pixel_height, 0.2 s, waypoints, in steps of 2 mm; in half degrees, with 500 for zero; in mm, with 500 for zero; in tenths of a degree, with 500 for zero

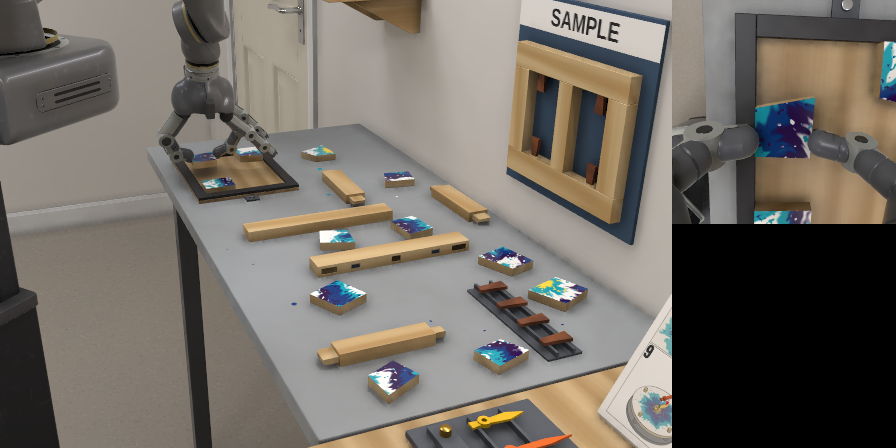R -253 497 1456, -9 97 24, 93 -1 36, 36, tips 0 -31 158, 30 126 155, 0 28 160, -30 125 156. Base. Camera 1355, 0 40 92, 100 0 0

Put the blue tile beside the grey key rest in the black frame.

R203158426500500500485t500511495i500500500m500481492r500500501
